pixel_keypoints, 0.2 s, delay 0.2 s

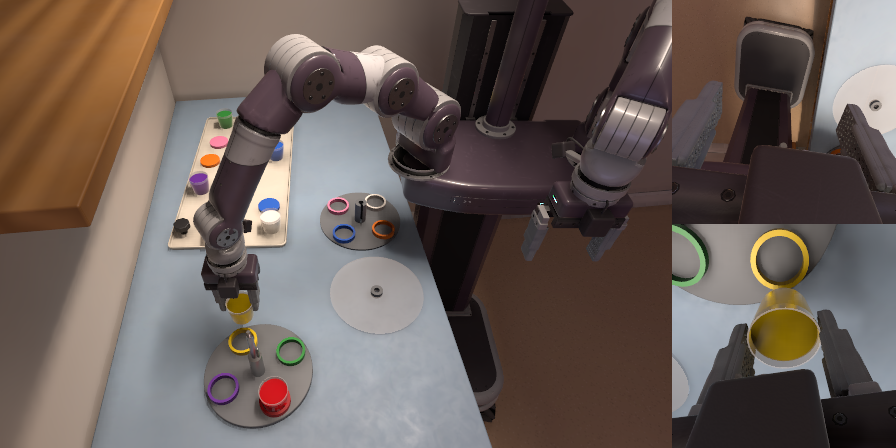R -191 155 883, 0 69 72, -100 0 -1, 52. L 356 41 701, 0 70 72, -100 -1 1, 94. Base. Camera 853, 0 -70 -72

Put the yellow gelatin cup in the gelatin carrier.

R392590488419644489386645488 L754452500687536500759537500 B500500500
